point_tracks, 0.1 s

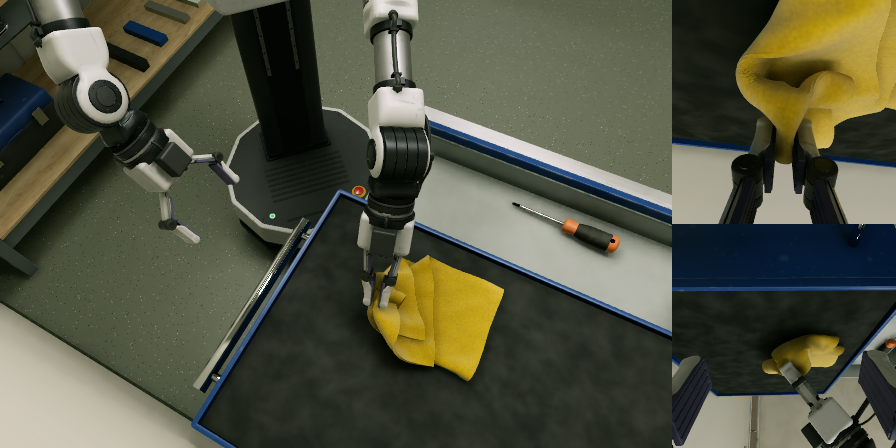R -177 -19 762, 55 59 58, 43 -80 41, 96. L 61 104 770, -9 89 44, 97 17 -15, 10. Camera 1766, -5 -48 -88
0: (152.3, 154.9, 0.692)
1: (192.9, 242.2, 0.738)
2: (234.4, 179.4, 0.786)
10: (386.9, 221.1, 0.717)
11: (385.8, 295.5, 0.768)
12: (366.0, 291.6, 0.773)

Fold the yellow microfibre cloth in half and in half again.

0: (152.2, 154.9, 0.692)
1: (192.9, 242.2, 0.738)
2: (234.4, 179.4, 0.786)
10: (367.9, 230.4, 0.736)
11: (364.4, 303.3, 0.784)
12: (347.6, 299.6, 0.788)
